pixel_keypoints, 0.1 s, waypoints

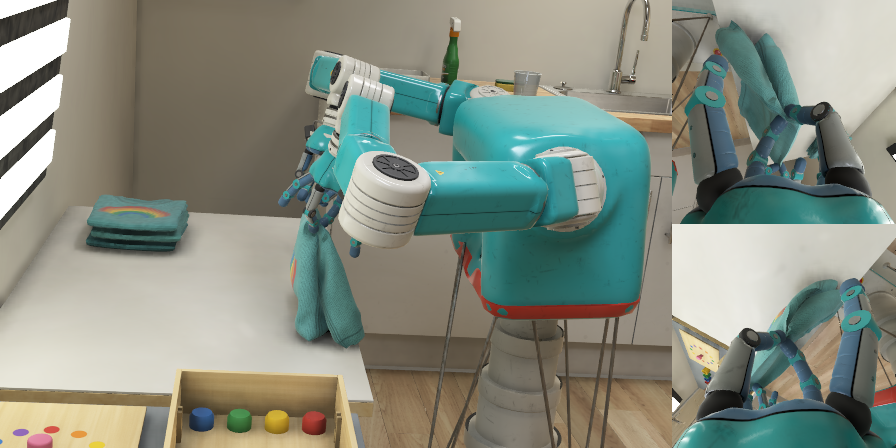R -37 -41 1648, -32 94 6, 92 33 -21, 0, tips 0 -7 121, 75 0 122, 0 3 117, -85 0 118. L -27 3 1505, -33 84 42, -60 16 -79, 0, tips 0 10 121, 75 0 122, 0 -3 117, -76 0 122. Base. Camera 1343, 8 -96 -28

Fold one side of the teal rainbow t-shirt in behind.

R474387501449486504460490504t500523481i500500500m500473476r500500499 L475427507452532503460529503t500476481i500500500m500526476r499500500 B500500500
